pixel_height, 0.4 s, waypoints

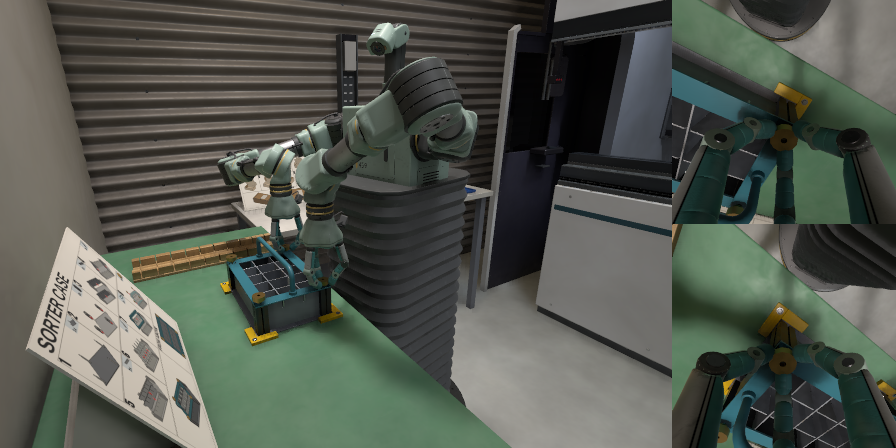R -154 381 958, 0 100 1, 58 1 -82, 21, tips 0 -20 146, 16 9 146, -16 8 145. L -40 382 749, 0 100 0, 100 0 -7, 21, tips 0 18 146, 16 -8 146, -17 -9 145. Base. Camera 472, -1 32 95, 100 3 0

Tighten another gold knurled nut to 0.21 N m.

R284244093500476500502t500498500i502501500m498501500 L321277092500476500501t500502500i502500500m498500500 B500500500
